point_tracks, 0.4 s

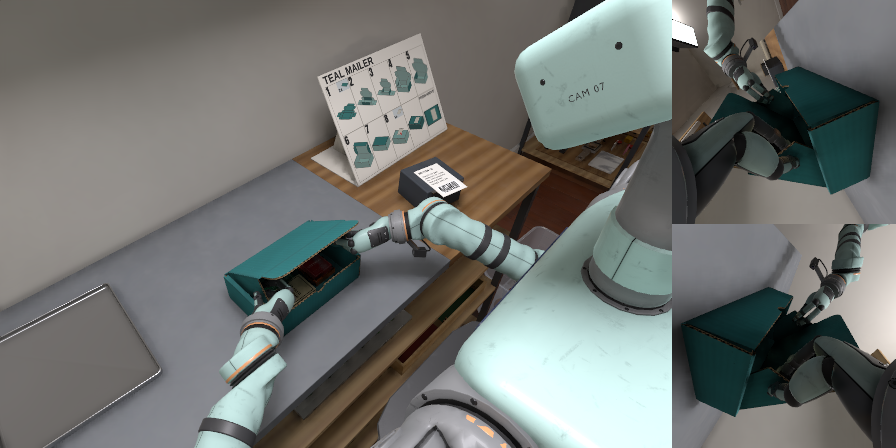R 4 26 874, -70 -11 70, -67 41 -61, 0, tips 13 26 104, 17 36 103, 4 38 102. L -133 123 778, -55 -21 81, -76 53 -38, 0, tips 14 -30 104, 18 -40 104, 3 -42 103. Base. Camera 1575, 0 -73 -68
0: (383.0, 244.4, 0.790)
1: (340.2, 233.8, 0.880)
2: (333.6, 238.0, 0.868)
3: (0.013, 0.026, 0.104)
4: (0.017, 0.036, 0.103)
5: (0.004, 0.038, 0.102)
10: (292.9, 316.0, 0.681)
11: (257.2, 294.0, 0.774)
12: (266.3, 287.5, 0.782)
13: (0.014, -0.030, 0.104)
14: (0.018, -0.040, 0.104)
15: (0.003, -0.042, 0.103)
base: (0.000, 0.000, 0.000)

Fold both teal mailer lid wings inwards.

0: (384.6, 252.6, 0.799)
1: (340.7, 237.5, 0.885)
2: (334.3, 241.8, 0.873)
3: (0.015, 0.050, 0.095)
4: (0.015, 0.020, 0.093)
5: (0.004, 0.037, 0.101)
10: (295.8, 325.4, 0.692)
11: (258.2, 298.1, 0.781)
12: (267.3, 291.8, 0.788)
13: (0.016, -0.053, 0.094)
14: (0.015, -0.022, 0.094)
15: (0.004, -0.039, 0.101)
